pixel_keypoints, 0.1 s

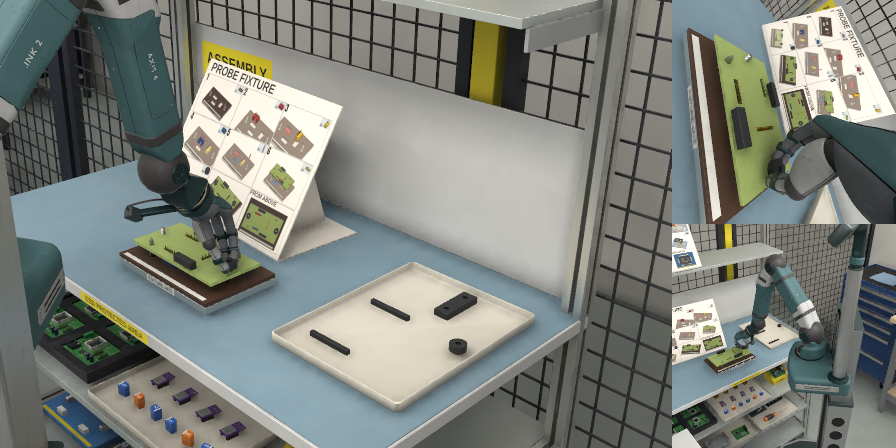R -179 59 1500, 29 90 34, 25 -41 88, 17, tips 15 27 124, 25 59 124, 11 61 125. Base. Camera 1608, 1 -91 -42

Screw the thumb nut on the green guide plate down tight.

R368455500389557505394549495t504540481i495481492m494478489 B500500500
